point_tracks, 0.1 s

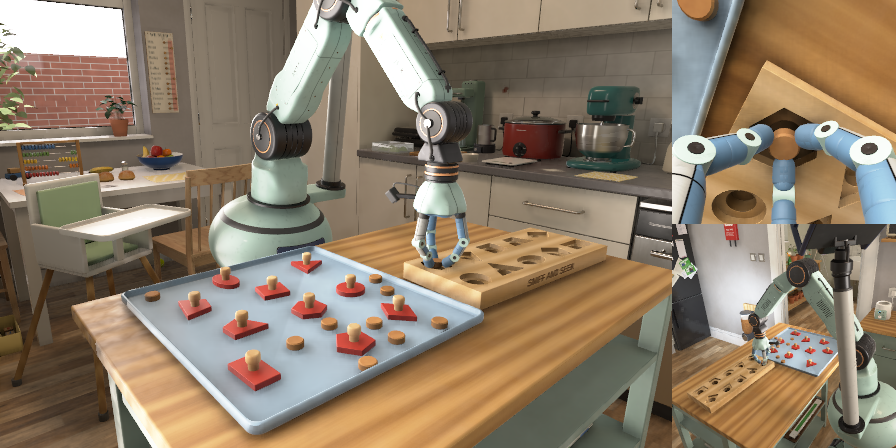R 189 65 896, 0 97 26, 81 -15 56, 20, tips 0 -18 146, 16 9 146, -15 9 146. Base. Camera 1224, 0 -97 -26
0: (439.1, 195.1, 0.865)
1: (428.2, 259.7, 0.885)
2: (442.8, 255.6, 0.907)
3: (0.000, -0.018, 0.146)
4: (0.016, 0.009, 0.146)
5: (-0.015, 0.009, 0.146)
base: (0.000, 0.000, 0.000)

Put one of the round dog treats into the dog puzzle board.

0: (439.3, 195.0, 0.865)
1: (431.0, 258.8, 0.889)
2: (440.4, 256.2, 0.903)
3: (0.000, -0.016, 0.145)
4: (0.013, 0.008, 0.145)
5: (-0.013, 0.007, 0.145)
